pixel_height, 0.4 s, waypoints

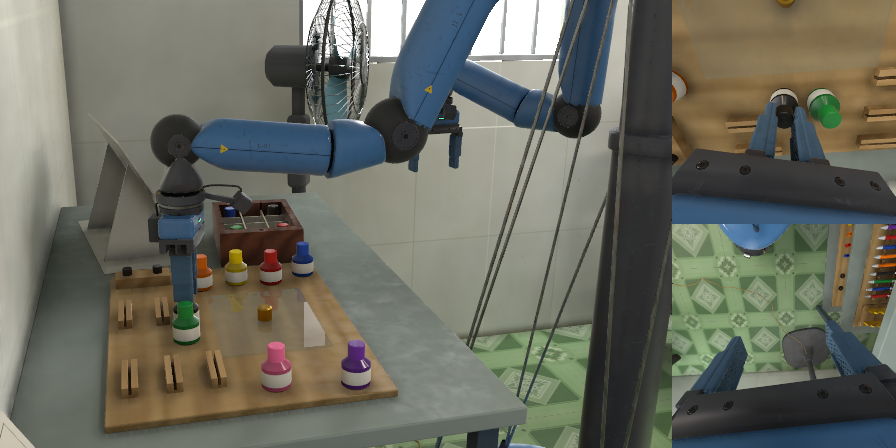R 225 377 1709, 0 100 0, -92 0 -38, 94. L -219 428 1063, 0 100 0, 0 0 -100, 20. Base. Camera 496, 0 29 96, 100 -1 0

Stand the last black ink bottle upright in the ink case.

R433163120 L181245135500500500480 B500500500
